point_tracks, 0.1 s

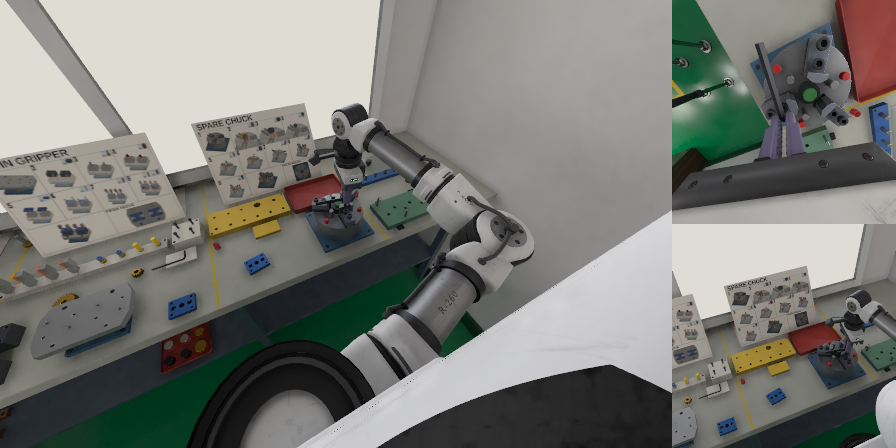R 30 -78 663, 0 66 75, -25 -73 64, 7. Base. Head -26 49. Camera 1469, 0 -66 -75
0: (346.7, 161.5, 0.573)
1: (346.3, 199.7, 0.654)
2: (343.7, 193.7, 0.672)
base: (0.000, 0.000, 0.000)
head: (-0.450, 0.849)

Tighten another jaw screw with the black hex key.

0: (346.7, 161.5, 0.573)
1: (346.6, 198.7, 0.657)
2: (343.4, 194.6, 0.669)
